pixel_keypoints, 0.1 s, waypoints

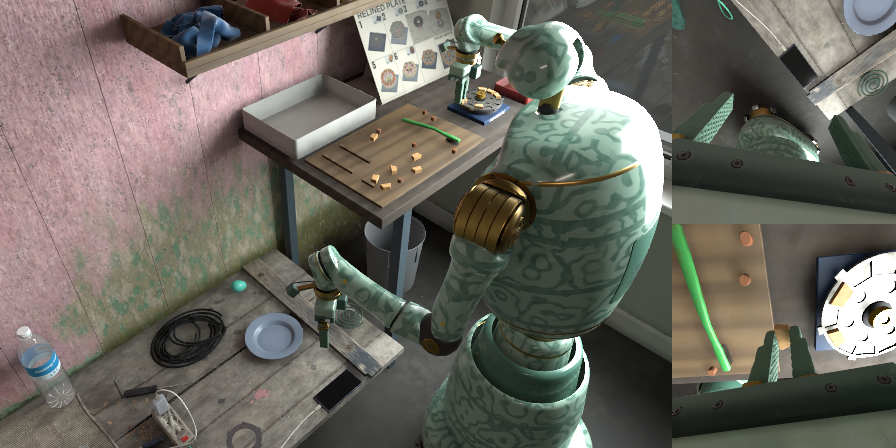R 377 -383 1706, 0 76 65, 61 -52 60, 15. L -18 251 1409, 1 75 66, 16 -65 74, 110. Base. Camera 1746, 0 -75 -66

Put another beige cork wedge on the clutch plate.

R633251509625308511630303507 L491599500 B500500500
